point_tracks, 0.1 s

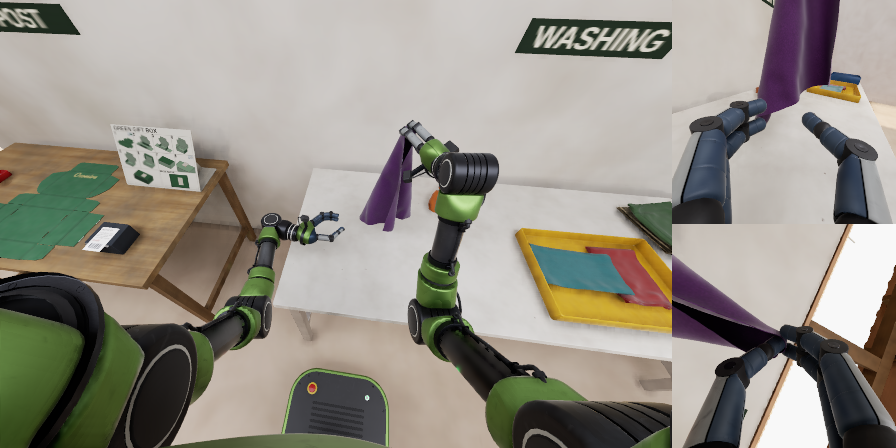R 184 -235 587, -38 -75 54, -52 -31 -80, 0, tips 0 -6 146, 12 4 147, -12 3 147. L 5 -1 844, 94 -28 21, 35 74 -57, 39, tips 0 29 146, 12 -27 147, -12 -27 146. Base. Head 8 52. Camera 861, 0 -61 -79
0: (436.2, 159.0, 0.523)
1: (408.3, 133.0, 0.595)
2: (406.2, 128.0, 0.579)
3: (0.000, -0.006, 0.146)
4: (0.012, 0.004, 0.147)
5: (-0.012, 0.003, 0.147)
10: (304.6, 232.1, 0.819)
11: (339.2, 228.8, 0.827)
12: (333.5, 216.8, 0.861)
13: (0.000, 0.029, 0.146)
14: (0.012, -0.027, 0.147)
15: (-0.012, -0.027, 0.146)
base: (0.000, 0.000, 0.000)
head: (0.140, 0.907)

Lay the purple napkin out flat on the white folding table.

0: (436.2, 159.0, 0.523)
1: (408.3, 133.0, 0.596)
2: (406.2, 128.0, 0.579)
3: (0.000, 0.008, 0.139)
4: (0.012, -0.009, 0.141)
5: (-0.012, -0.009, 0.141)
10: (305.3, 232.4, 0.817)
11: (340.0, 229.3, 0.825)
12: (334.3, 217.2, 0.858)
14: (0.012, -0.026, 0.147)
